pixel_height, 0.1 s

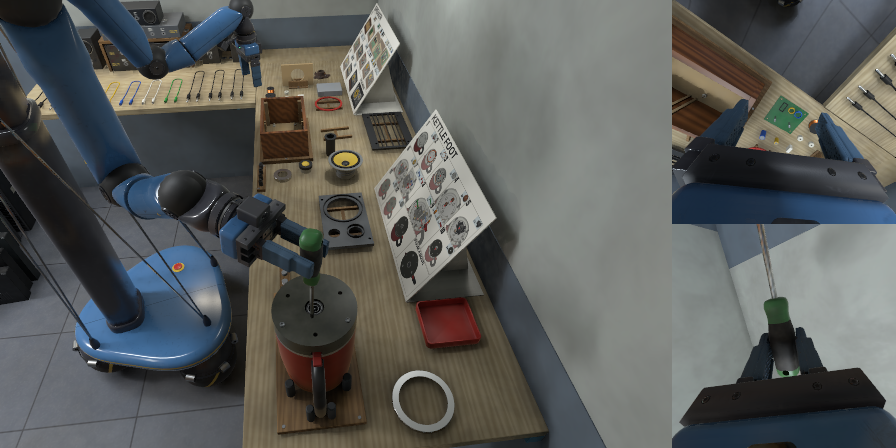R -33 445 383, 88 12 -45, 46 2 89, 33. L -295 671 1402, 0 100 0, -51 0 86, 94. Base. Camera 841, 0 70 71, 100 0 0

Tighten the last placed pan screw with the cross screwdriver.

R325254397500472500493 L250076170 B500500500
